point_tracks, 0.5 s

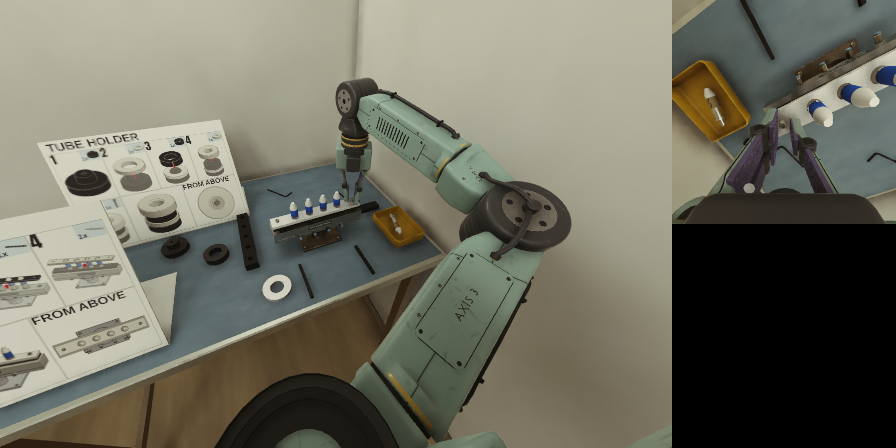R 44 -81 632, 0 73 68, -100 -6 6, 15. Base. Head -16 43. Camera 493, 0 -73 -68
0: (352.8, 154.3, 0.550)
1: (356.7, 194.6, 0.631)
2: (344.3, 193.9, 0.633)
base: (0.000, 0.000, 0.000)
head: (-0.281, 0.749)

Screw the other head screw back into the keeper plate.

0: (352.8, 154.2, 0.551)
1: (353.7, 195.1, 0.629)
2: (347.3, 193.1, 0.636)
